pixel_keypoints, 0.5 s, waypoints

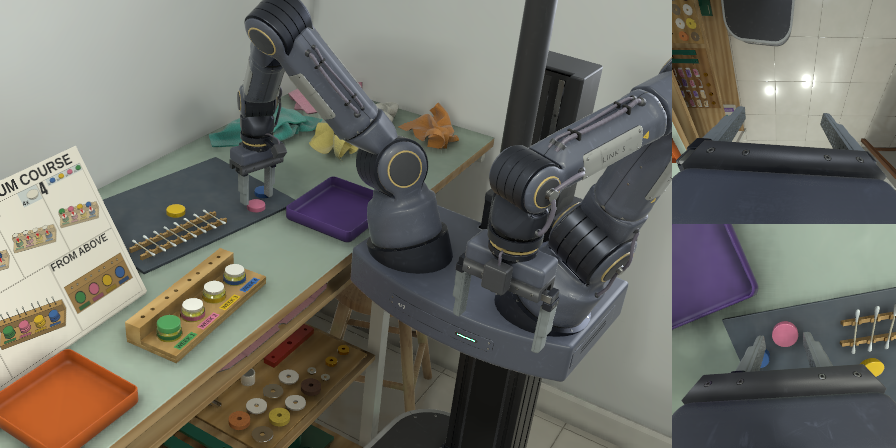R -175 -65 1893, -5 86 51, -75 30 -59, 55. L 222 135 1174, -5 85 52, 79 35 -50, 110. Base. Camera 977, 5 -85 -52

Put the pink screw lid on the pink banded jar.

R420395504433460504406475505 L674537500 B500500500
